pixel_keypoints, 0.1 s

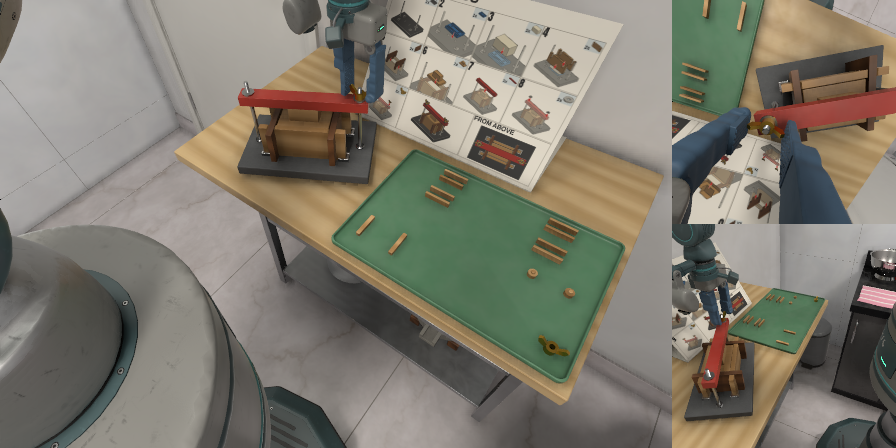R 26 -252 750, 4 61 79, -81 -44 38, 42. Camera 1412, -5 -60 -80

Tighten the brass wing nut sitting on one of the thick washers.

R514195501525301500505282504
